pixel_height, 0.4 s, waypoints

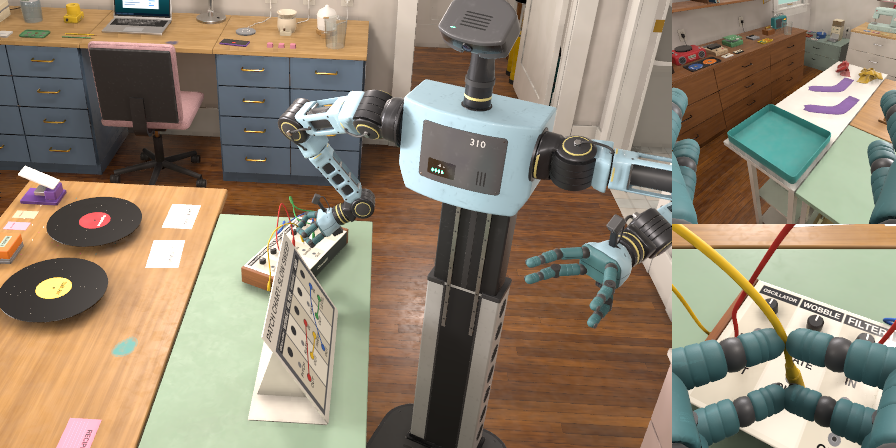R -80 1223 1827, -84 54 5, 6 -1 100, 0, tips 19 -7 110, 19 9 110, -19 6 109, -19 -6 109. L 386 743 965, -81 15 -56, -57 0 82, 112, tips 19 66 131, 19 -66 131, -19 -66 131, -19 66 131. Base. Camera 1374, 1 54 84, 100 -2 0

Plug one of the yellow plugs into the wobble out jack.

R296234151500505512500t500505497i500494496m500495497r500504497 L562290631500500500500 B500500500
